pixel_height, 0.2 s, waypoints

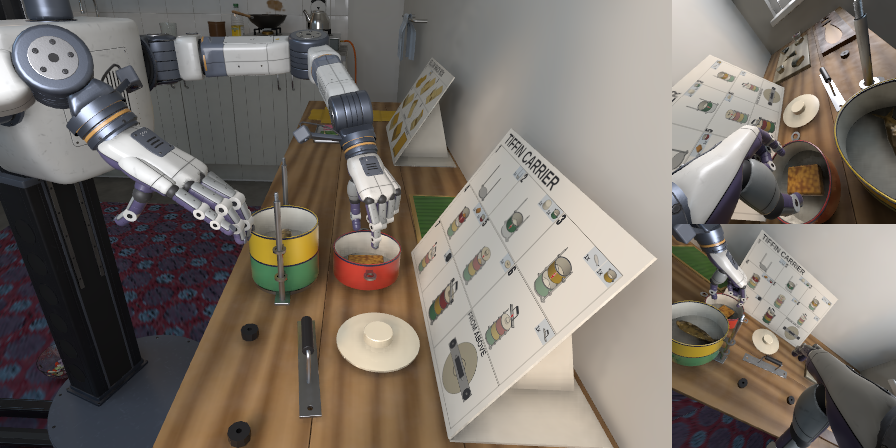R -187 271 484, 0 100 0, 99 0 -12, 96, tips 15 -35 108, 21 127 109, 4 129 110, -13 129 106, -31 124 85. L 58 386 694, 1 100 -3, -40 3 92, 38, tips 15 -10 124, 15 -83 126, 6 -43 74, -10 -40 66, -21 -39 60. Base. Camera 473, 0 47 88, 100 -1 0

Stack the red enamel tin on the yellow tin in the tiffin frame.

R184231202t500500500i500500500m500500500r500500500l500500500 L365230089502478500501t500500500i500500500m500500500r500500499l500499499
